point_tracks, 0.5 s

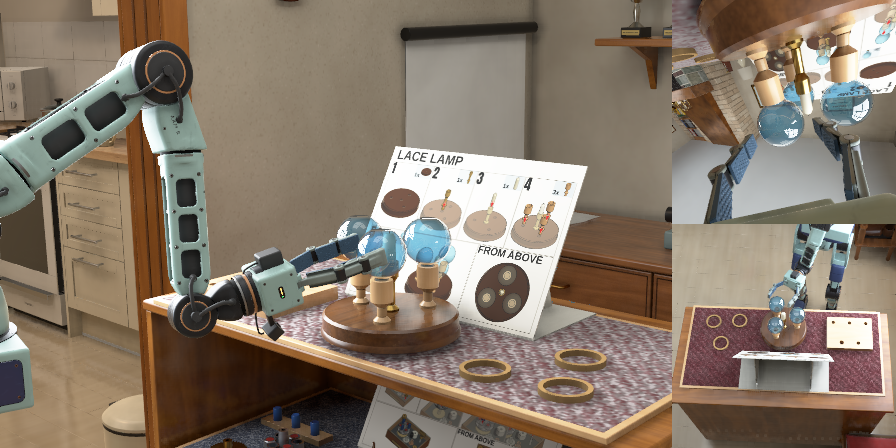R 41 42 1592, 90 -33 28, -35 -19 92, 96. Camera 546, -2 -98 -21
0: (290.7, 276.3, 1.559)
1: (376.3, 258.4, 1.539)
2: (348.1, 242.1, 1.645)

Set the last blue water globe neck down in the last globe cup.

0: (260.4, 252.9, 1.535)
1: (346.9, 234.1, 1.514)
2: (320.2, 219.1, 1.621)
